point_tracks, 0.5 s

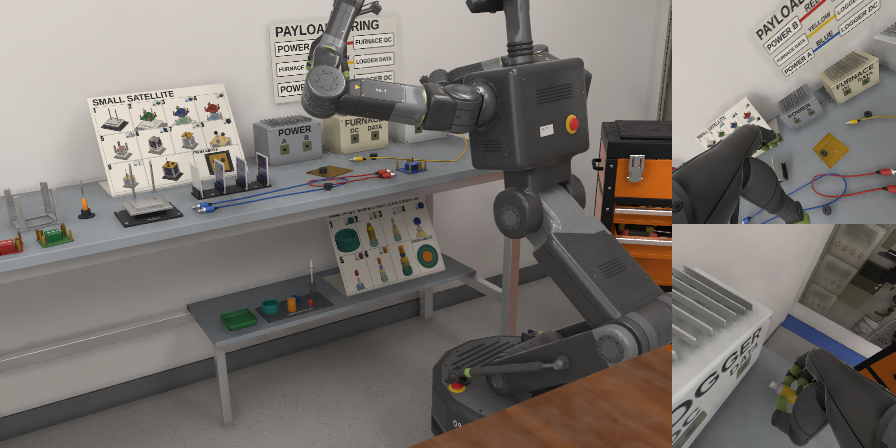R 399 -323 2391, -13 85 50, 84 -18 51, 4, tips 18 32 107, 18 58 108, 6 45 62, -10 43 56, -22 42 50. L -7 -411 1862, 5 94 33, 59 24 -77, 96, tips 15 12 123, 21 -106 124, 4 -106 125, -13 -107 122, -28 -104 102. Base. Camera 1341, -4 -94 -33
0: (455.2, 99.3, 2.331)
1: (445.3, 131.9, 2.385)
2: (450.5, 131.1, 2.398)
3: (0.018, 0.032, 0.107)
4: (0.018, 0.058, 0.108)
5: (0.006, 0.045, 0.062)
6: (-0.010, 0.043, 0.056)
7: (-0.022, 0.042, 0.050)
10: (330.5, 28.0, 1.822)
11: (345.4, 74.9, 1.817)
12: (320.4, 71.9, 1.906)
13: (0.015, 0.012, 0.123)
14: (0.021, -0.106, 0.124)
15: (0.004, -0.106, 0.125)
16: (-0.013, -0.107, 0.122)
17: (-0.028, -0.104, 0.102)
base: (0.000, 0.000, 0.000)

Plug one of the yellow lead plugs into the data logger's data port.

0: (455.1, 99.3, 2.332)
1: (445.7, 131.8, 2.387)
2: (450.0, 131.2, 2.397)
3: (0.018, 0.037, 0.104)
4: (0.021, 0.046, 0.101)
5: (0.007, 0.045, 0.062)
6: (-0.010, 0.044, 0.055)
7: (-0.022, 0.042, 0.051)
10: (330.4, 28.1, 1.822)
11: (345.4, 75.0, 1.817)
12: (320.4, 71.9, 1.906)
